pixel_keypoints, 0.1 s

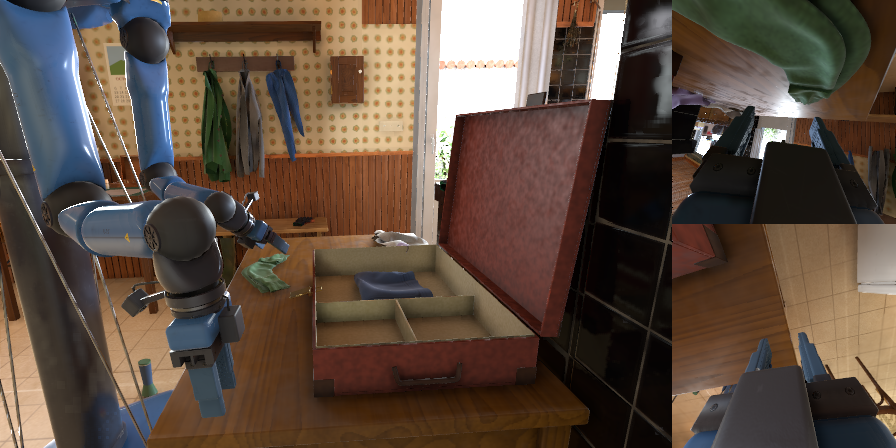R -154 220 486, 11 96 24, 0 24 -97, 40. L -184 62 1078, 45 46 77, -83 -12 55, 80. Base. Camera 388, -2 -97 -24

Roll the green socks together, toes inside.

R364625500 L411501502424527501449534502 B500500500
